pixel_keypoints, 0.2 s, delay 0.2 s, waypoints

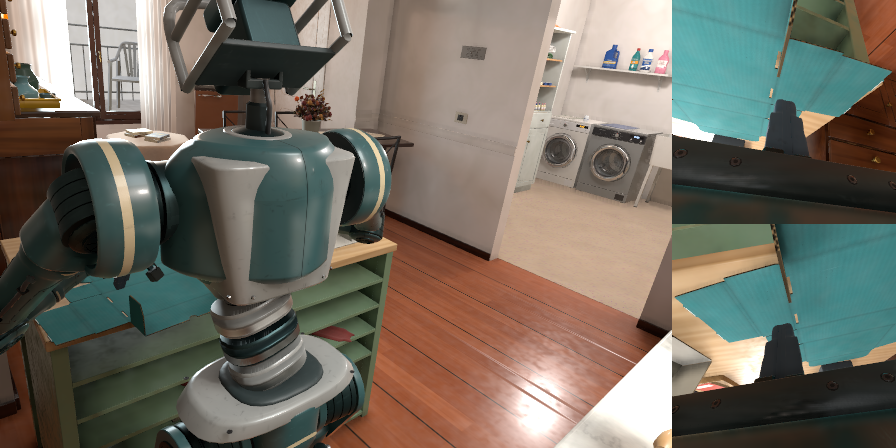R -309 83 1272, -46 66 60, -68 18 -71, 0. L -494 135 1078, -44 65 62, -68 21 -70, 0. Base. Camera 663, 10 -93 -36

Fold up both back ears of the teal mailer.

R396481582384521576379523577 L247526526238575526247571526 B500500500
